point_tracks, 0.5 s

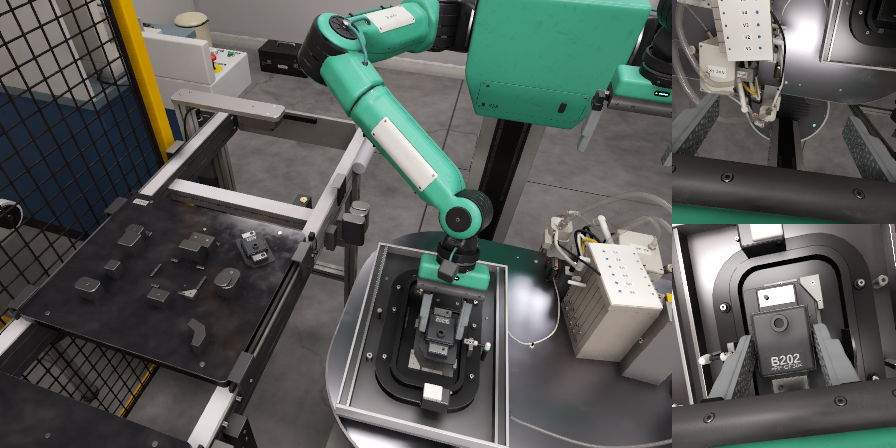R 183 179 796, -11 94 33, -97 -18 18, 51. L 447 -115 707, 0 71 70, -95 -22 23, 110. Camera 1681, -1 -71 -70
0: (454.1, 263.3, 0.756)
1: (461.1, 330.5, 0.790)
2: (419.9, 321.4, 0.802)
10: (662.9, 75.4, 0.622)
11: (579.2, 140.8, 0.722)
12: (671.2, 156.3, 0.692)

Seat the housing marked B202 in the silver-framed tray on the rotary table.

0: (452.0, 269.4, 0.766)
1: (456.7, 334.7, 0.801)
2: (421.4, 327.2, 0.811)
10: (662.2, 75.3, 0.622)
11: (578.6, 140.7, 0.721)
12: (670.6, 156.1, 0.691)
